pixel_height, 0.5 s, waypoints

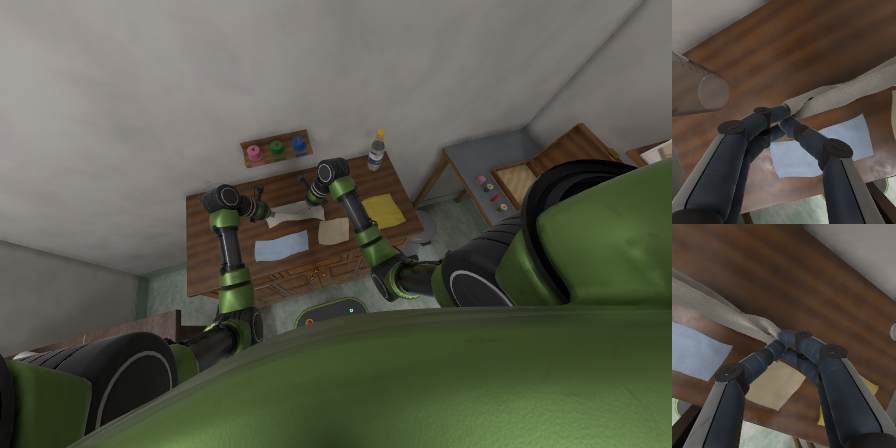R -79 751 451, -12 91 40, 63 -24 73, 0, tips 0 -6 146, 12 3 147, -12 4 147. L -272 751 391, -12 91 40, 96 21 -18, 0, tips 0 5 145, 12 -5 147, -12 -4 147. Base. Camera 1052, 0 91 42, 100 0 0

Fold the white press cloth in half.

R312191265491500497500t500528482i500478488m500476487 L263203266491500497501t500474484i500521488m500522487 B500500500
